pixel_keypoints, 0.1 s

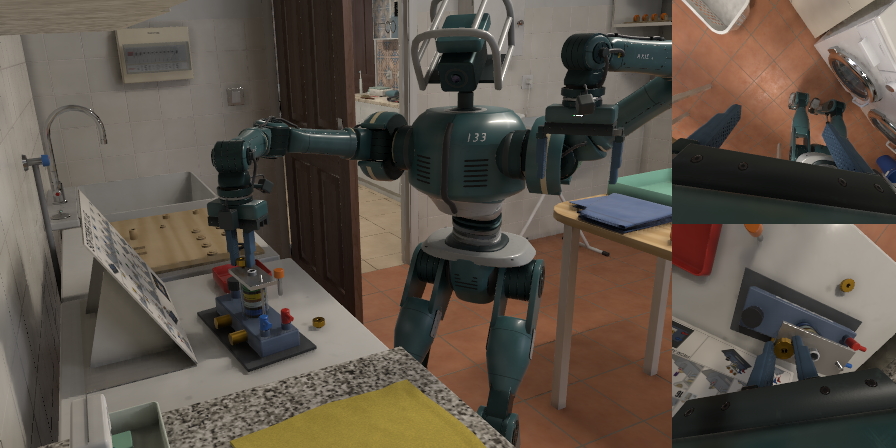R -186 71 1170, 5 95 31, 92 7 -38, 24. L 429 -89 1046, 5 95 30, -85 -12 51, 110. Base. Camera 1411, -5 -95 -30

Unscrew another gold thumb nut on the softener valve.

R400465500398551498414553501 L743323500 B500500500
